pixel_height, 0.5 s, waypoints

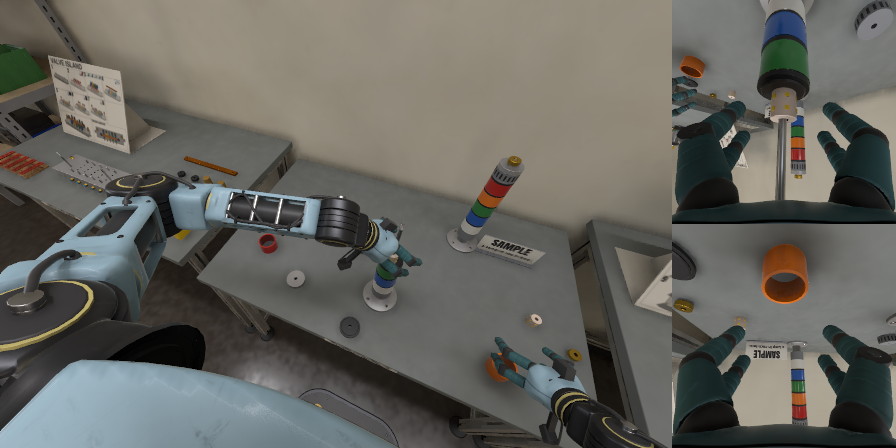R 402 604 122, 15 72 68, -98 0 22, 80, tips 19 -48 131, 19 48 131, -19 48 131, -19 -48 131. L 138 477 311, 62 74 26, -40 2 92, 80, tips 18 48 131, 19 -48 131, -19 -48 131, -19 48 131. Base. Camera 713, 0 78 63, 100 0 0

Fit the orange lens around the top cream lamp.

R521355109t500499500i500500500m500500500r500500500 L366259224500497500501t500500500i500500500m500501500r500500500 B500500500
